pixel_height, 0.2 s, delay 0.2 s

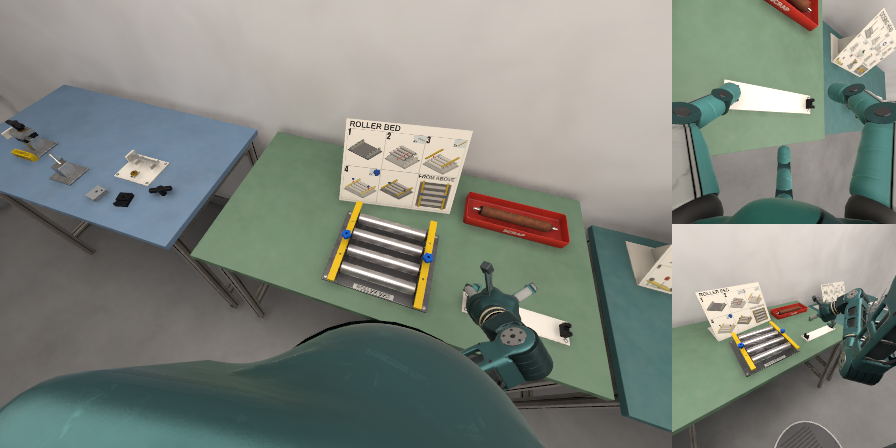R 402 662 224, 65 64 41, 70 -28 -66, 106, tips 0 -61 152, 53 31 152, -53 30 153. Base. Camera 861, 0 83 56, 100 0 0

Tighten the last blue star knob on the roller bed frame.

done
